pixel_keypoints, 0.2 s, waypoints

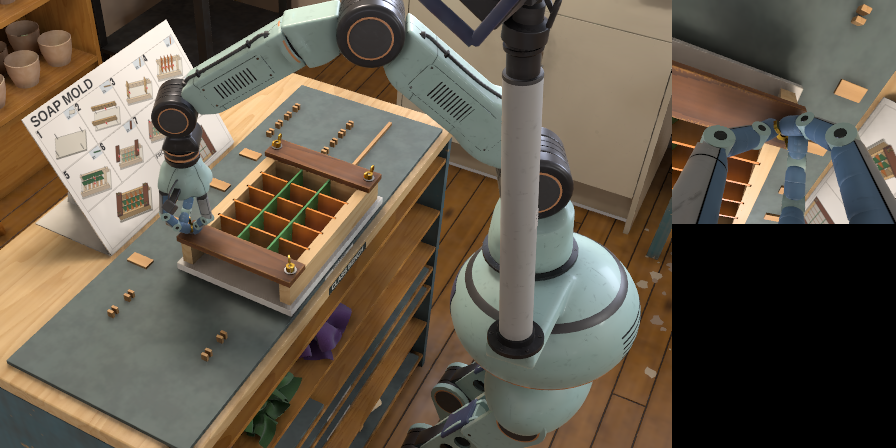R -263 0 1597, -2 75 66, -78 -43 45, 8, tips 0 -12 145, 10 -2 142, 9 10 137. Base. Camera 1168, 1 -75 -66

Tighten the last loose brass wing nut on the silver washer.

R349422502359508498352492504t500521487i475494483m503482492 B500500500
